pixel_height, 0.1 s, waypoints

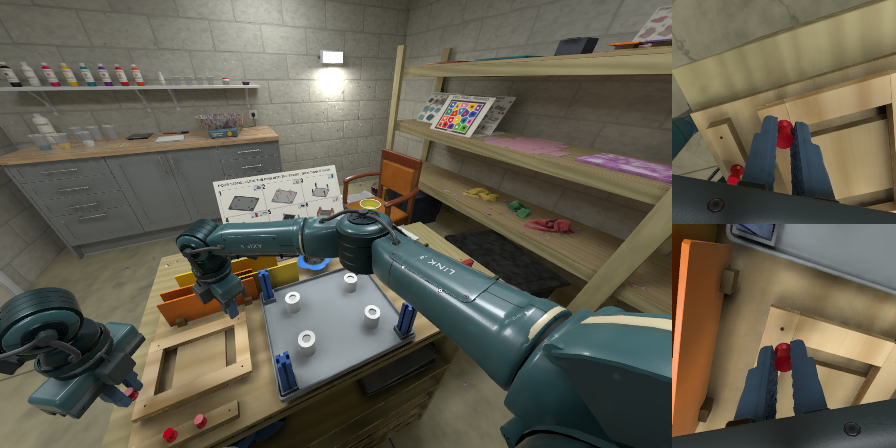R -249 458 334, 0 100 0, 81 0 -59, 13. L -360 456 168, 0 100 0, 10 0 99, 13. Base. Head -23 33. Camera 538, 0 54 84, 100 0 0

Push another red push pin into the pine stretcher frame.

R234311065500500501488 L135399065499500500488 B500500500
